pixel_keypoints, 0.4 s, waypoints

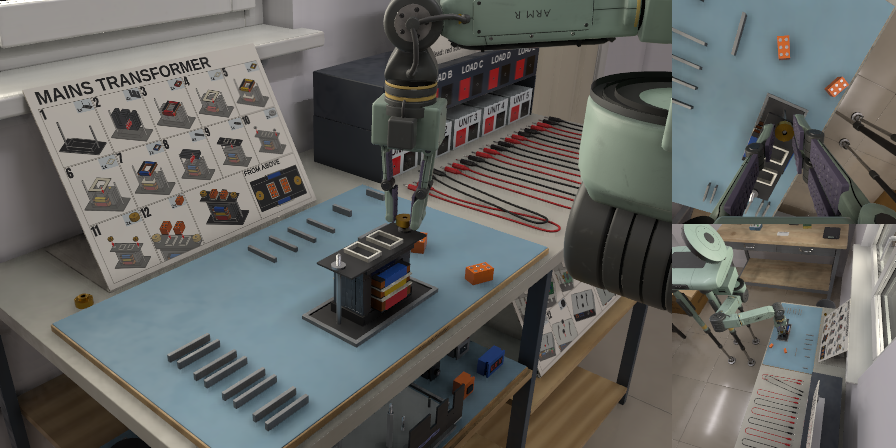R 91 -20 906, 0 90 44, 95 14 -29, 22. Base. Camera 512, 0 -90 -44

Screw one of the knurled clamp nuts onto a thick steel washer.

R572347500562469510573485490 B500500500
